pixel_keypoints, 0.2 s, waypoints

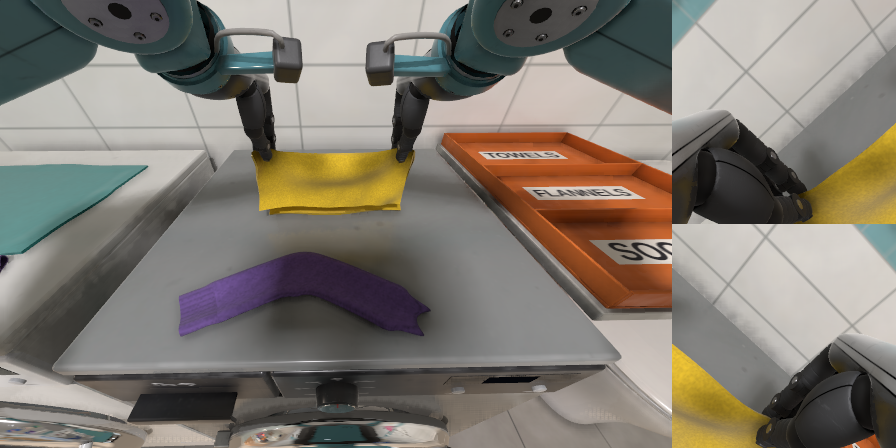R 97 -114 333, 0 57 82, -1 -82 57, 0, tips 16 35 126, 21 50 126, 7 50 126. L -104 -114 329, 0 57 82, 2 82 -57, 0, tips 18 -36 125, 22 -51 126, 3 -45 124. Base. Head 0 40. Camera 259, 0 -76 -65

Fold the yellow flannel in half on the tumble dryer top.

R589264543t503540481i497475488m497487492 L406255544432401528434385534t502464483i496525487m502508495 B500500500 E501500
